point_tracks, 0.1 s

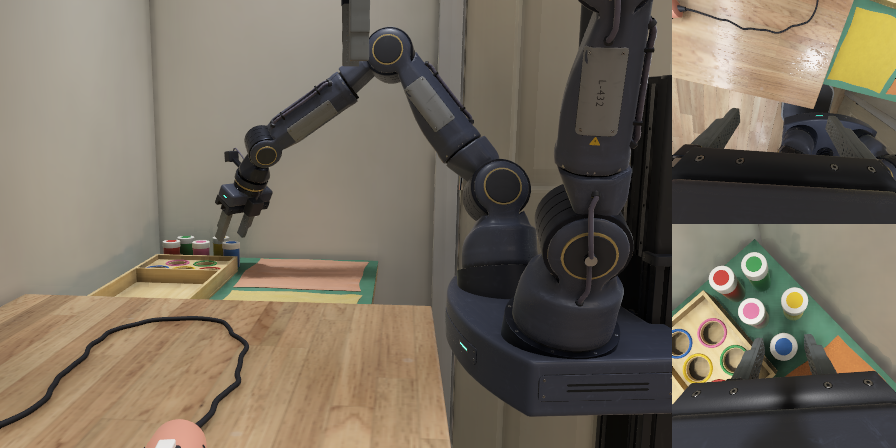R -229 19 1513, -36 79 49, 69 -13 71, 50. L 22 -199 805, 0 98 18, -5 -17 98, 110. Base. Camera 362, 0 -98 -17
0: (247.0, 187.0, 1.454)
1: (217.8, 234.0, 1.488)
2: (243.2, 229.6, 1.538)
10: (354.2, -56.2, 0.784)
11: (349.6, 55.9, 0.869)
12: (358.6, 48.3, 0.741)
base: (0.000, 0.000, 0.000)

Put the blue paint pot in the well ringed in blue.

0: (246.8, 195.4, 1.457)
1: (217.6, 242.2, 1.491)
2: (242.9, 237.4, 1.541)
10: (354.5, -56.3, 0.784)
11: (349.7, 55.8, 0.869)
12: (358.8, 48.3, 0.741)
